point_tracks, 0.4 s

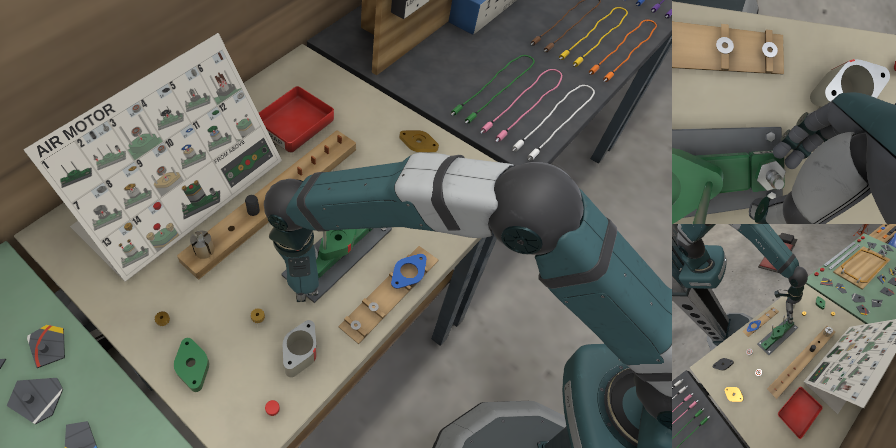R -56 77 1045, -6 -3 100, 7 100 4, 42, tips 15 18 125, 21 75 125, 4 76 126. Base. Camera 964, 0 -58 -82
0: (304.4, 273.1, 0.925)
1: (303.1, 248.3, 1.044)
2: (305.4, 282.1, 1.046)
3: (0.015, 0.018, 0.125)
4: (0.021, 0.075, 0.125)
5: (0.004, 0.076, 0.126)
base: (0.000, 0.000, 0.000)

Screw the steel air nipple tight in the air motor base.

0: (336.5, 259.1, 0.943)
1: (299.8, 256.9, 1.045)
2: (312.5, 272.5, 1.052)
3: (0.015, 0.030, 0.124)
4: (0.021, 0.064, 0.125)
5: (0.004, 0.062, 0.126)
